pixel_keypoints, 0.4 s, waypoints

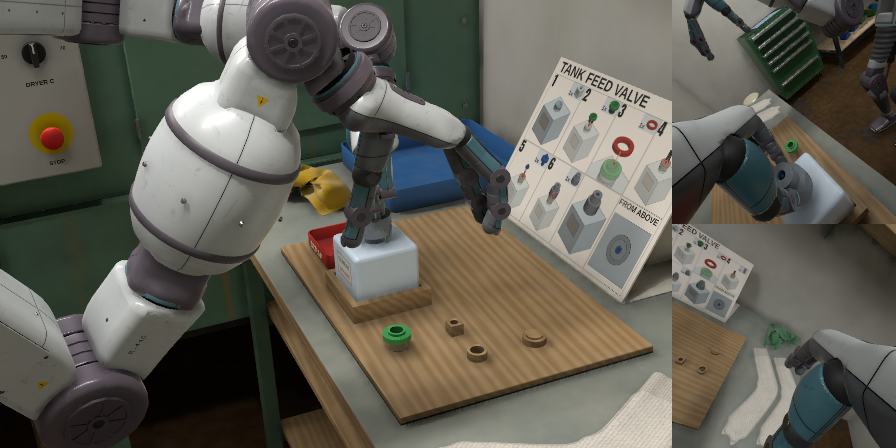R 87 -2 946, 8 90 42, 98 -15 13, 119, tips 21 -13 152, 30 130 154, 6 130 155. L 54 -32 1367, 7 91 42, -11 -41 91, 19, tips 21 -30 153, 23 -84 155, 9 -55 93. Base. Camera 732, -7 -90 -43

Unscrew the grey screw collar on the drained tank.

R577331500517511500646480500 L531353500532463494538470506t501485497i501512498m500501496 B500500500
